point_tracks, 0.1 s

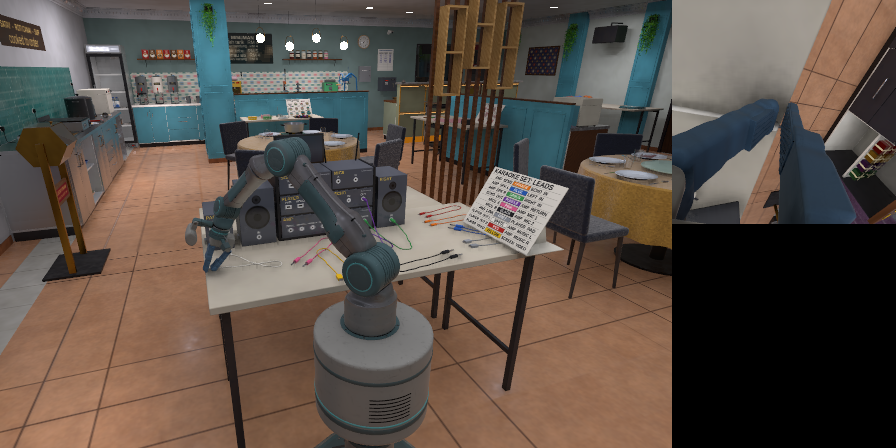R -477 164 1510, -36 89 27, -86 -21 -46, 8. Base. Camera 1511, -1 -93 -36
0: (216.0, 238.8, 1.477)
1: (210.7, 267.8, 1.516)
2: (203.1, 266.6, 1.503)
base: (0.000, 0.000, 0.000)

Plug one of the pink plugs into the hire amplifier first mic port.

0: (214.9, 241.2, 1.476)
1: (209.6, 270.2, 1.516)
2: (201.6, 268.7, 1.503)
base: (0.000, 0.000, -0.001)
